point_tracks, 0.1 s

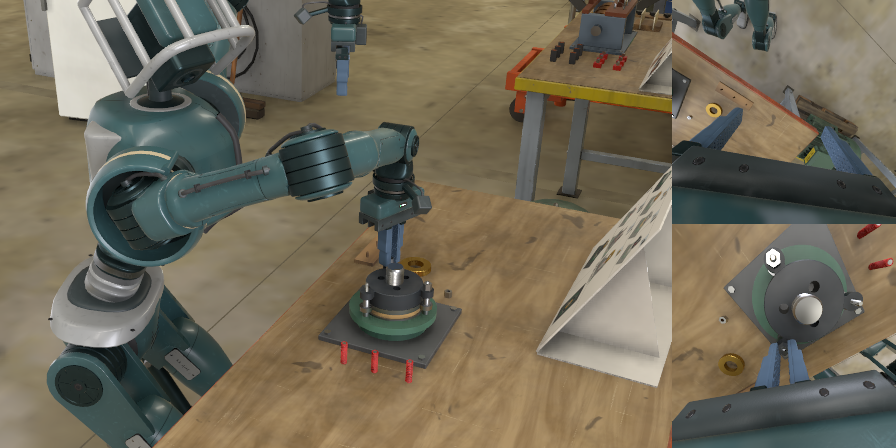R 92 56 1528, -2 90 44, -74 29 -61, 12. L 14 -291 1801, -2 90 44, 4 -44 90, 110. Base. Camera 822, 2 -90 -44
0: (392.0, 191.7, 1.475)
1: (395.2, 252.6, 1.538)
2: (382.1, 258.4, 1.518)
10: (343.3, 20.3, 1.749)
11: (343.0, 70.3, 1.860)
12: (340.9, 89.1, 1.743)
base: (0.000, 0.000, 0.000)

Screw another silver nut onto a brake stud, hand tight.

0: (391.9, 191.7, 1.475)
1: (394.3, 254.9, 1.530)
2: (383.0, 256.0, 1.526)
10: (343.4, 20.6, 1.749)
11: (343.0, 70.6, 1.860)
12: (341.0, 89.4, 1.743)
